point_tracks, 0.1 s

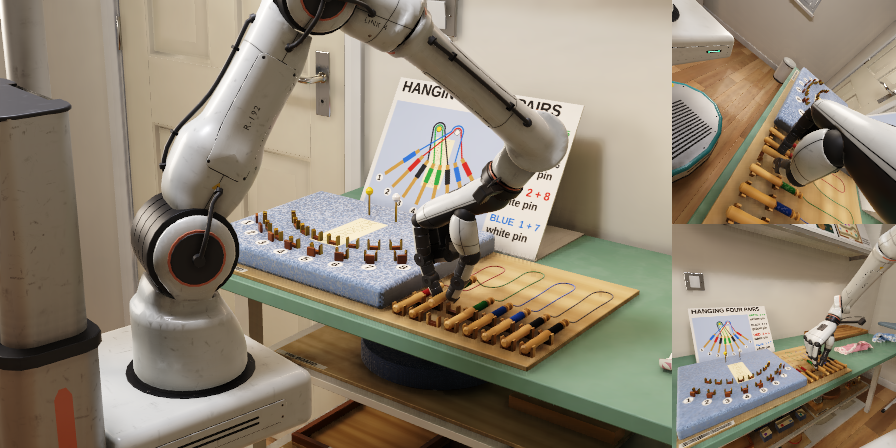R 170 100 1687, 1 94 33, -77 -21 60, 0, tips 21 52 175, 23 80 178, 9 64 89, -14 60 79, -31 59 72. Camera 713, 0 -94 -33
0: (445.8, 214.7, 1.647)
1: (448.9, 288.7, 1.681)
2: (438.3, 285.6, 1.693)
3: (0.021, 0.052, 0.175)
4: (0.023, 0.080, 0.178)
5: (0.009, 0.064, 0.089)
6: (-0.014, 0.060, 0.079)
7: (-0.031, 0.059, 0.072)

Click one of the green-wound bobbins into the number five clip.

0: (446.0, 211.9, 1.647)
1: (449.1, 286.0, 1.681)
2: (438.5, 282.9, 1.693)
3: (0.023, 0.063, 0.172)
4: (0.024, 0.067, 0.173)
6: (-0.014, 0.061, 0.079)
7: (-0.030, 0.059, 0.073)
